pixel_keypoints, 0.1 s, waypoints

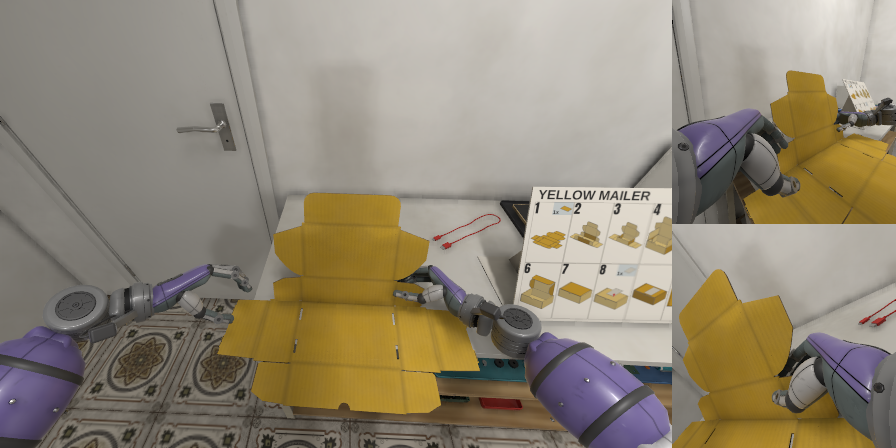R 143 143 582, -91 20 35, 11 -72 69, 18, tips 16 31 124, 20 65 125, 2 62 125, -12 58 122. L -197 153 502, 70 55 45, -39 83 -40, 47, tips 15 -15 125, 21 -78 125, 4 -78 126, -12 -79 122. Base. Camera 1314, 0 -75 -66

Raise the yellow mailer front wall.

R646585478589617457585574501t500482501i500517501m501518501r500524500 L346565558397626530412579546t500500500i500500500m500500500r500500500 B500500500
